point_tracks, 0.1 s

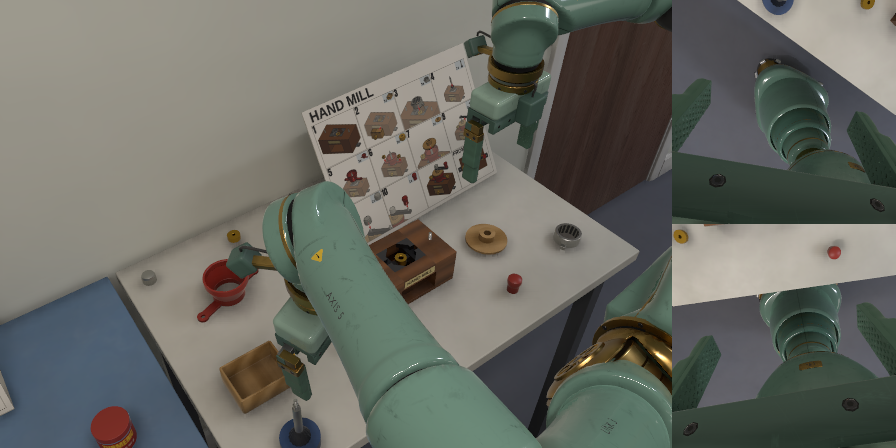R 233 -98 917, 2 73 69, 77 -45 45, 110. L -4 135 713, 7 61 79, 54 -69 49, 110. Base. Camera 1731, -2 -73 -69
0: (511.4, 80.8, 0.834)
1: (467.0, 173.3, 0.887)
2: (526.2, 136.6, 0.946)
10: (322.3, 287.0, 0.618)
11: (361.4, 300.8, 0.745)
12: (297.8, 391.7, 0.681)
base: (0.000, 0.000, 0.000)

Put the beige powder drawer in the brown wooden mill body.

0: (511.2, 80.6, 0.834)
1: (466.8, 173.2, 0.887)
2: (526.0, 136.4, 0.946)
10: (294.1, 319.5, 0.614)
11: (331.5, 310.0, 0.746)
12: (290.3, 417.1, 0.686)
